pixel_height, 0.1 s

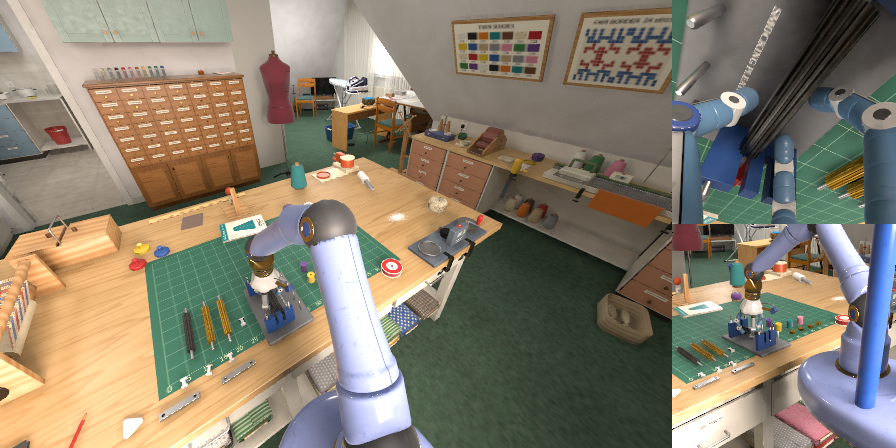R -230 703 530, -7 99 11, -82 0 -58, 46, tips 0 -31 146, 26 15 147, -26 15 146. Camera 749, 0 60 80, 100 0 0

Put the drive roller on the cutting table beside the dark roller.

R267295046505500504499t500500500i501500500m499500500
